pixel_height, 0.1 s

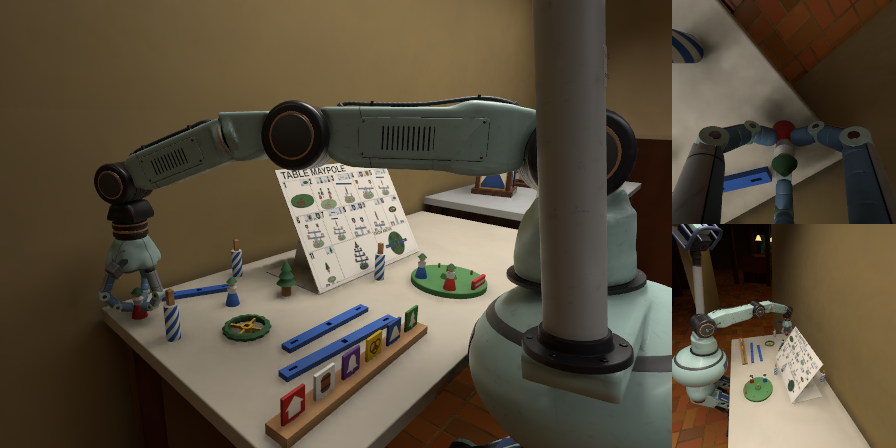R -380 376 722, -1 100 0, -92 -1 39, 17, tips 0 -16 133, 14 9 133, -14 8 132. Base. Camera 393, 1 26 96, 100 -2 0

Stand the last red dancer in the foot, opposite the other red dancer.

R138307017500500500501t500498500i502501500m504498501 B500500500
